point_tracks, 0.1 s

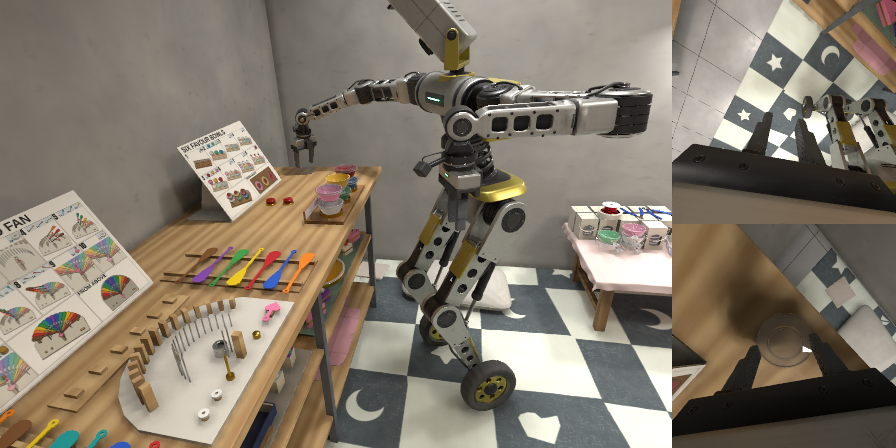R -143 -279 1816, -1 85 53, 74 -35 57, 68. L 261 -7 866, 9 90 43, -9 -42 90, 32. Base. Camera 552, -9 -90 -43
0: (302.5, 135.9, 1.753)
1: (295.6, 164.0, 1.791)
2: (310.9, 158.9, 1.842)
10: (457.6, 166.3, 0.815)
11: (451.3, 214.7, 0.890)
12: (460.2, 224.7, 0.842)
base: (0.000, 0.000, 0.000)

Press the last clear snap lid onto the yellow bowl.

0: (303.1, 139.8, 1.760)
1: (296.2, 167.7, 1.798)
2: (311.4, 162.5, 1.849)
